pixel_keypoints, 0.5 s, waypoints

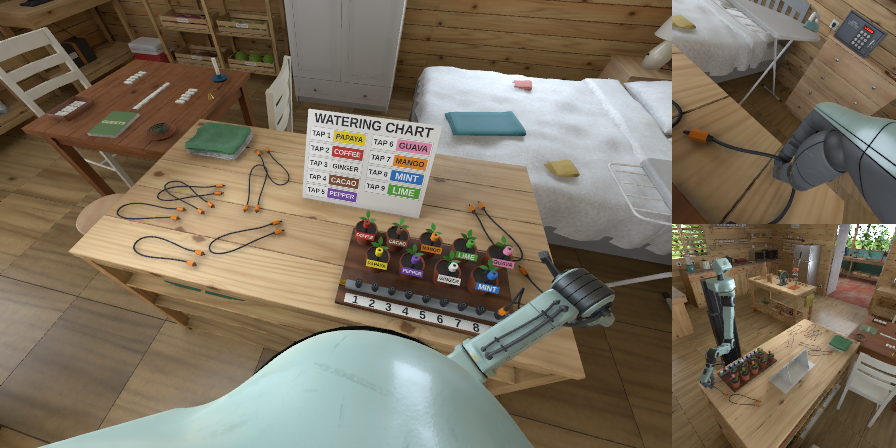R 573 227 702, 0 52 85, 100 -1 0, 0, tips 19 48 149, 23 61 150, 8 54 76, -13 52 68. Base. Camera 1548, 0 -61 -79

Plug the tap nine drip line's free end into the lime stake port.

R756613498715631499723632498t501511496i501490496m500500500r500499500
